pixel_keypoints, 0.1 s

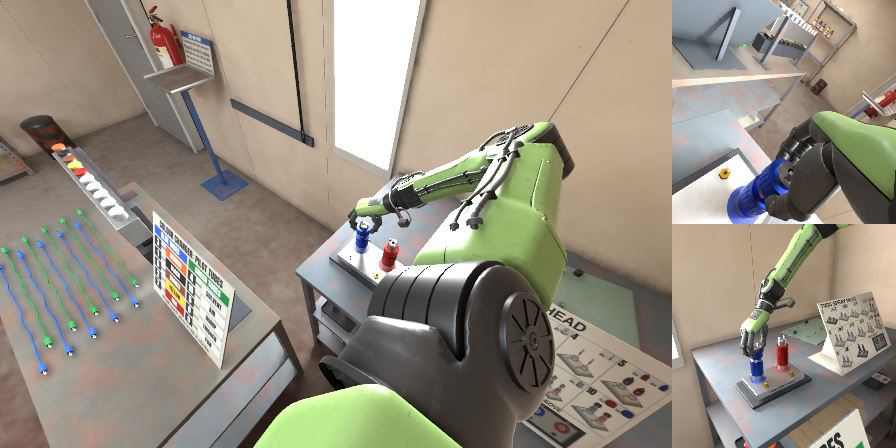R 89 12 838, -6 60 80, -94 -31 16, 38, tips 15 19 124, 24 72 125, 6 73 126, -10 43 55. Base. Head -52 50. Camera 1635, 0 -64 -77

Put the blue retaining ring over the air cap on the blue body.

R533470510533509510520504507t500511499i499495500m500496499r500500500 B500500500
